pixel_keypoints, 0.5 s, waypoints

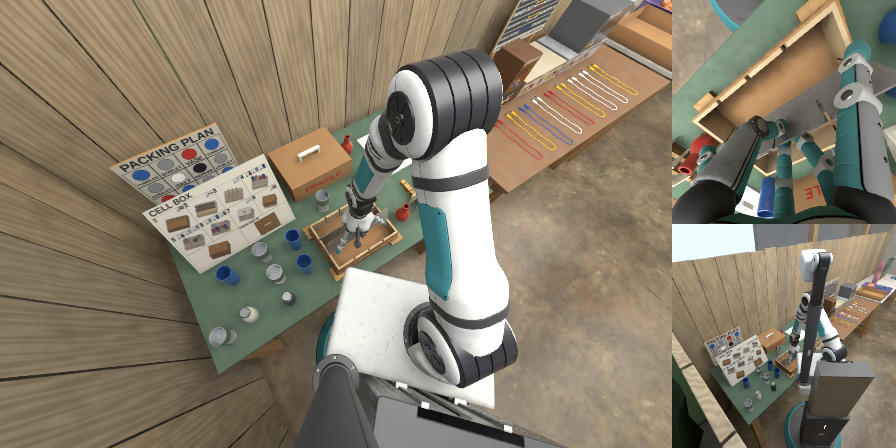R 71 23 921, 1 42 91, -55 -76 36, 0, tips 0 -4 145, 97 -32 142, 6 8 148, -6 8 148, -100 -32 140. Base. Camera 965, 0 -43 -90

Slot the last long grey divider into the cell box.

R520487509520513506515503510t500518487i502499499m486482485r514482486l500500500
